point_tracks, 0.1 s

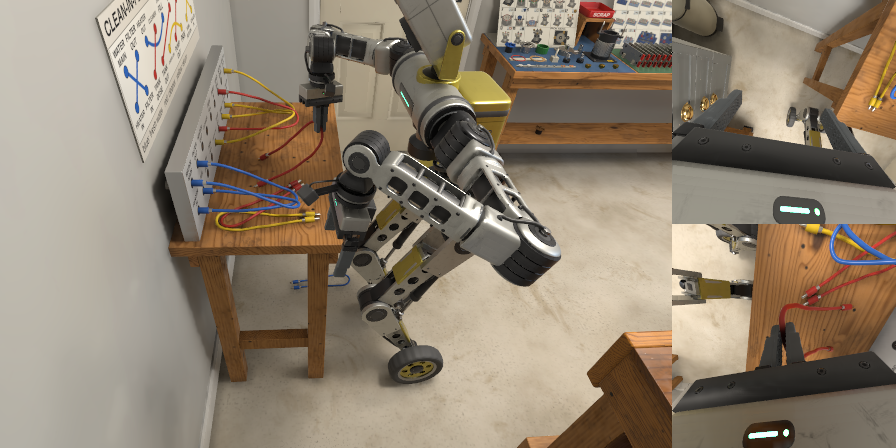R -45 -273 1199, -5 81 58, -87 25 -43, 7. L -1 42 797, -24 73 65, -15 -68 71, 110. Base. Camera 1590, 4 -73 -69
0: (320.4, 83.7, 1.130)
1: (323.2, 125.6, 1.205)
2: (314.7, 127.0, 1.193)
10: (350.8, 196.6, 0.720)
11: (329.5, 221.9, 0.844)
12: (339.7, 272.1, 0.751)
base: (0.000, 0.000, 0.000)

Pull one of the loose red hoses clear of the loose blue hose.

0: (319.5, 79.1, 1.130)
1: (321.2, 121.2, 1.206)
2: (314.7, 122.1, 1.198)
10: (350.9, 196.3, 0.720)
11: (329.5, 221.7, 0.844)
12: (339.7, 271.8, 0.751)
